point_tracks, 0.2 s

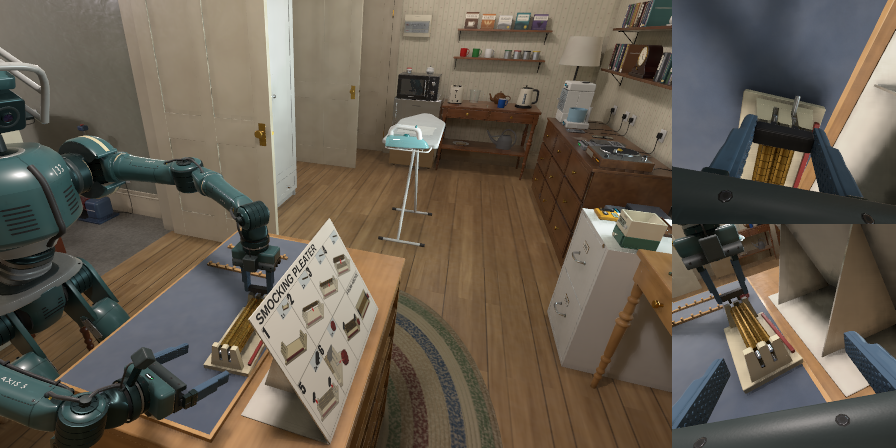R -259 269 732, 54 -10 83, 82 28 -50, 110. L -201 166 992, -3 89 45, 97 12 -18, 51. Base. Camera 1534, 2 -89 -45
0: (139.5, 391.8, 0.632)
1: (179.5, 347.8, 0.765)
2: (222.9, 379.1, 0.699)
10: (254.8, 246.9, 0.938)
11: (270.7, 288.8, 0.985)
12: (245.2, 284.6, 0.998)
base: (0.000, 0.000, 0.000)

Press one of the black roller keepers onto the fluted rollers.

0: (139.5, 391.7, 0.632)
1: (179.5, 347.7, 0.765)
2: (222.9, 379.0, 0.699)
10: (254.8, 247.7, 0.939)
11: (269.0, 289.2, 0.987)
12: (247.1, 285.6, 0.998)
